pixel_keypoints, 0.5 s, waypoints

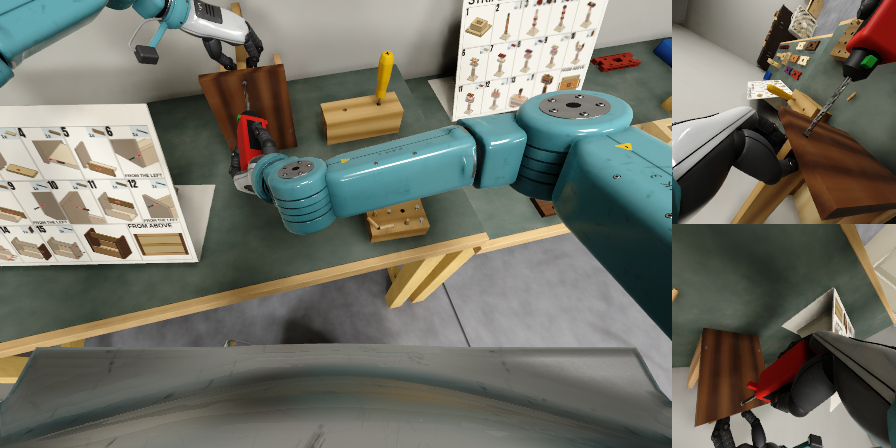R -140 -142 497, -23 -84 49, -67 50 55, 34, tips 7 23 123, 27 69 125, 6 76 126. L -185 -310 577, 1 16 99, -97 23 -3, 11, tips 14 -34 123, 20 -60 124, 4 -61 124. Base. Head 0 62. Camera 1363, 0 -47 -88

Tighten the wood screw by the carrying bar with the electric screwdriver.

R424443514424349519411372502t512545479i493471488m498478492 L378190507399269507410265505t506462480i499532481m501515492 B500500500
